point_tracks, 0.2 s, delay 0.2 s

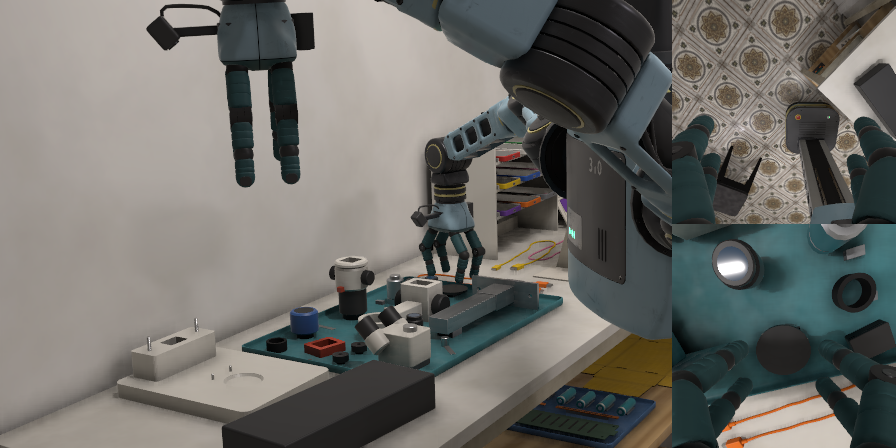R 218 87 2052, 5 98 21, -61 -14 78, 57, tips 19 -37 131, 19 37 131, -19 37 131, -19 -37 131. L -62 -57 956, 5 98 20, -11 -20 97, 112, tips 19 66 131, 19 -66 131, -19 -66 131, -19 66 131. Base. Camera 567, -5 -98 -20
0: (449.4, 206.9, 2.027)
1: (465.9, 273.2, 2.022)
2: (437.3, 266.2, 2.082)
3: (0.019, -0.037, 0.131)
4: (0.019, 0.037, 0.131)
5: (-0.019, 0.037, 0.131)
6: (-0.019, -0.037, 0.131)
10: (254.2, 17.4, 0.931)
11: (260.4, 147.3, 1.020)
12: (266.8, 168.4, 0.892)
13: (0.019, 0.066, 0.131)
14: (0.019, -0.066, 0.131)
15: (-0.019, -0.066, 0.131)
16: (-0.019, 0.066, 0.131)
base: (0.000, 0.000, 0.000)

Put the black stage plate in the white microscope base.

0: (449.9, 217.6, 2.031)
1: (466.2, 283.9, 2.026)
2: (437.3, 276.8, 2.086)
4: (0.019, 0.036, 0.131)
5: (-0.019, 0.036, 0.131)
10: (254.5, 17.3, 0.931)
11: (260.5, 147.2, 1.020)
12: (266.9, 168.5, 0.892)
